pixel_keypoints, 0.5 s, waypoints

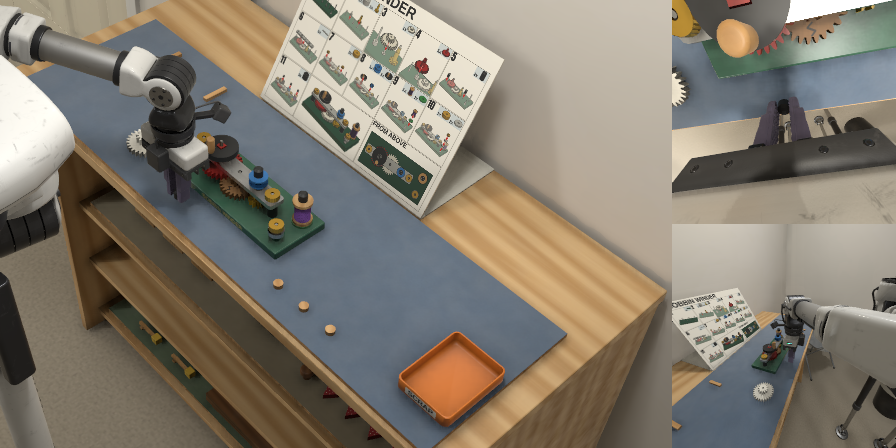R -259 -55 1680, -5 69 72, 72 52 -45, 15. Base. Camera 1235, 5 -69 -72

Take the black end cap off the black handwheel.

R339383509338455508350469510
